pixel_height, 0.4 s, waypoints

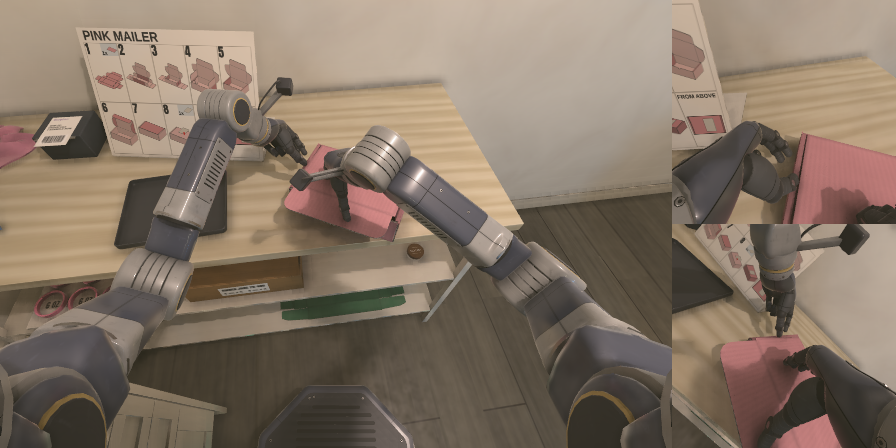R 4 488 415, -1 100 5, -30 -5 95, 96, tips 16 -15 120, 21 101 126, 4 106 125, -12 107 122, -28 103 103. L -83 508 545, 55 83 -9, 20 -23 -95, 24, tips 17 -27 124, 24 -66 125, 7 -66 125, -10 -40 66, -21 -39 60. Base. Head 0 55. Camera 595, 0 82 57, 100 0 0

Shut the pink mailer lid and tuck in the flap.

R337196094500500500500t499499500i500504498m501499500l500501499 L301160075500500501498t490498500i500500500m500502500r500500499l500500500 B500500500 E503499
